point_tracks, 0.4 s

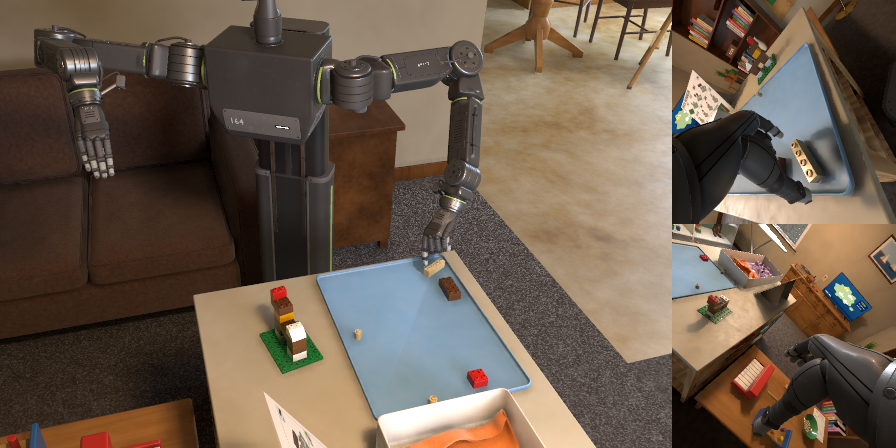R -480 -132 1401, -1 82 57, 38 53 -76, 81, tips 13 -10 103, 18 89 104, 3 90 105, -11 90 102, -24 88 86. L 248 74 1657, 13 89 44, 73 -38 56, 51, tips 13 4 105, 13 -82 106, 5 -37 62, -8 -33 55, -18 -32 50. Base. Camera 1054, 1 -82 -57
0: (93.5, 106.7, 1.333)
1: (101.8, 149.0, 1.440)
2: (107.5, 171.1, 1.363)
3: (0.013, -0.010, 0.103)
4: (0.018, 0.089, 0.104)
5: (0.003, 0.090, 0.105)
6: (-0.011, 0.090, 0.102)
7: (-0.024, 0.088, 0.086)
10: (432.7, 209.5, 1.604)
11: (444.9, 247.4, 1.677)
12: (426.2, 259.1, 1.637)
13: (0.013, 0.004, 0.105)
14: (0.013, -0.082, 0.106)
15: (0.005, -0.037, 0.062)
16: (-0.008, -0.033, 0.055)
17: (-0.018, -0.032, 0.050)
base: (0.000, 0.000, 0.000)

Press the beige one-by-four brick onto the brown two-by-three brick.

0: (93.5, 106.8, 1.333)
1: (101.8, 149.0, 1.439)
2: (107.5, 171.2, 1.363)
5: (0.003, 0.089, 0.105)
10: (432.6, 210.4, 1.605)
11: (444.8, 248.4, 1.677)
12: (426.3, 260.0, 1.638)
16: (-0.008, -0.034, 0.054)
